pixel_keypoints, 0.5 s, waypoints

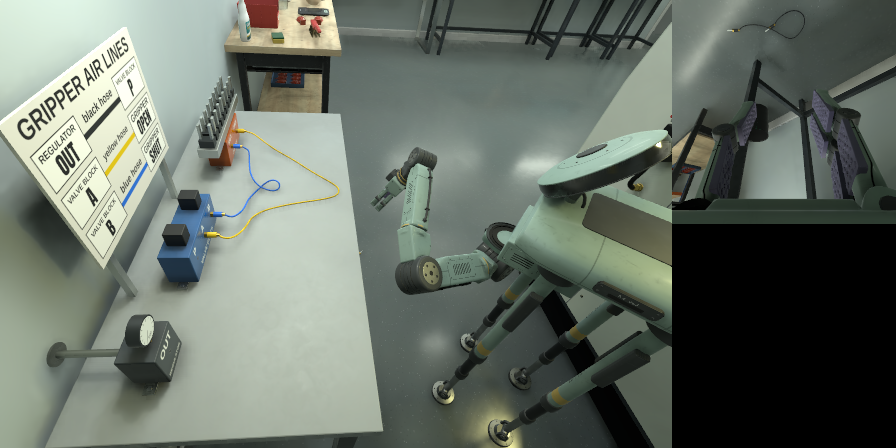R 171 -88 1212, -38 43 82, -63 53 -57, 58. Base. Camera 1536, 6 -70 -71

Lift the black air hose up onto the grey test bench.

R557475572 B500500500
